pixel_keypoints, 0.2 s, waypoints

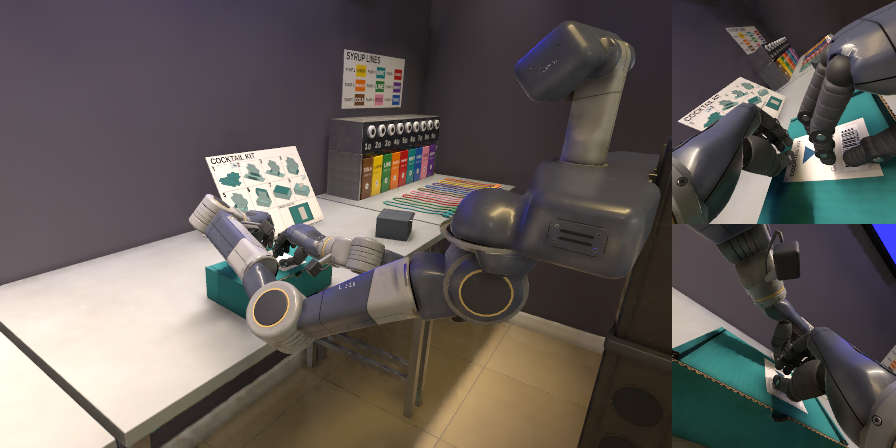R -128 77 983, -58 50 65, -51 -84 20, 6, tips 15 36 124, 21 58 125, 4 58 125, -12 58 121, -27 60 109. L -175 56 1056, 12 72 69, -32 68 -66, 5, tips 15 -37 124, 21 -57 125, 4 -57 126, -12 -57 121, -27 -59 109. Base. Camera 1368, 4 -95 -31

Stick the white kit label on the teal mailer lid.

R471512503446555503442545502t500499500i500500500m500500500r500501500l500500500 L418483502428542499433528504t498502501i500501500m500501499r500500500l500499500 B500500500
